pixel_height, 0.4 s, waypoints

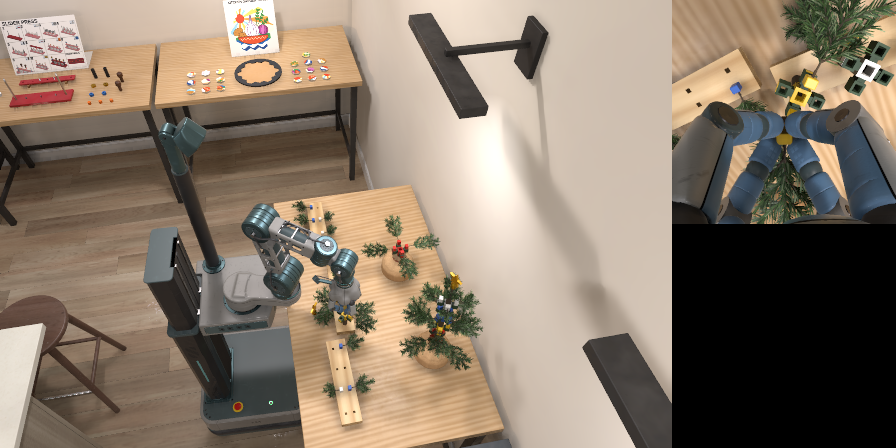R 16 1479 842, 0 100 0, 87 0 50, 13, tips 0 -14 157, 15 0 156, 0 18 157, -17 0 157. Base. Camera 1665, -1 77 63, 100 1 0

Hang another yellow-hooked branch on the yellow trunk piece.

R346301186500432501488t500510495i486501492m498482490r517501491 B500500500
